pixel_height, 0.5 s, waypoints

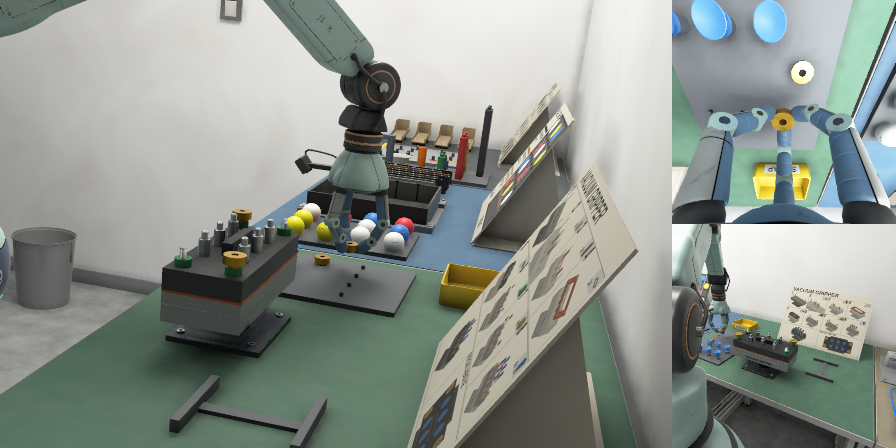R 59 343 1260, -1 100 0, 67 1 74, 20, tips 0 -19 146, 15 9 146, -15 9 146. Base. Camera 401, 3 24 97, 99 -10 0

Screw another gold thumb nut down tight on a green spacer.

R329207128500400500486t500511495i485491492m514492492 B499499500
